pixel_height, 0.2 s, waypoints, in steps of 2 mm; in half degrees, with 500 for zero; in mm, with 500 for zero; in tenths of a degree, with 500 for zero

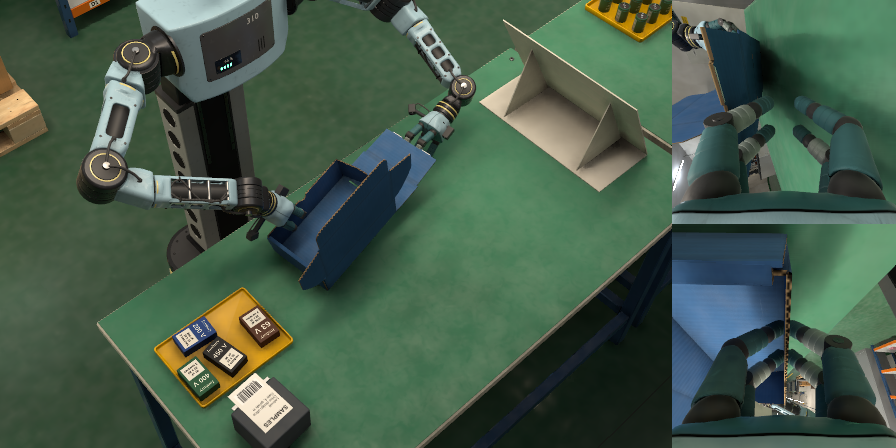R -122 1625 1261, 39 84 39, -74 4 67, 0, tips 19 -4 130, 19 8 131, -19 8 130, -19 -5 130. L 165 1639 1455, -61 37 -70, 24 93 28, 20, tips 19 18 131, 19 -18 131, -19 -18 131, -19 18 131. Base. Camera 2500, -1 80 61, 100 1 0

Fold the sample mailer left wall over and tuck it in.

R293216435495500504500t500524485i500464472m500466475r500531477 L409156433500501500501i500500500m500500500r500499500 B500500500
